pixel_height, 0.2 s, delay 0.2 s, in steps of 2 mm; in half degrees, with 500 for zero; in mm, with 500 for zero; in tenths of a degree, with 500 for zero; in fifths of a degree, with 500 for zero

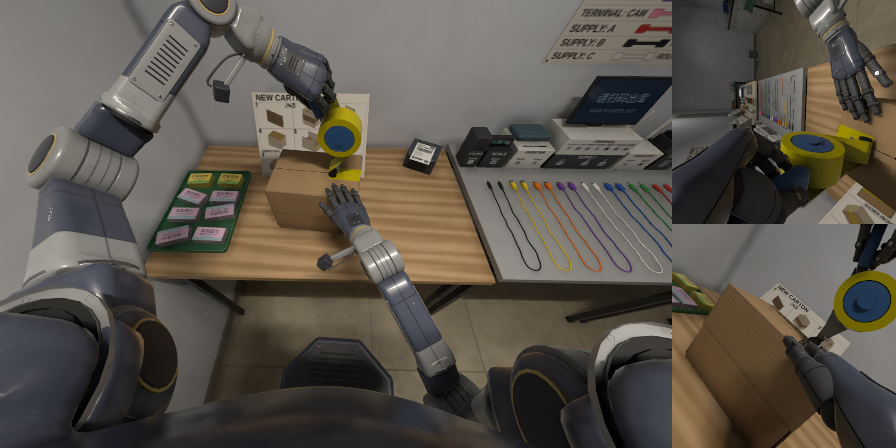R 11 529 356, -13 90 42, -28 -44 85, 29, tips 56 104 74, 27 143 97, 5 154 101, -18 145 98, -40 123 85. L -38 267 507, 27 75 60, -87 -8 49, 14, tips 26 -29 124, 23 -63 126, 4 -52 123, -11 -40 114, -20 -40 100. Base. Head 3 56. Camera 1436, 0 83 56, 100 0 0

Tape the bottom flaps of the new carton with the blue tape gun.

R339225449495500499485t500500500i500495506m500497504r500496504l500500500 L288103582498500499487t489464484i499518493m502511495r501506496l500500500 B500500500
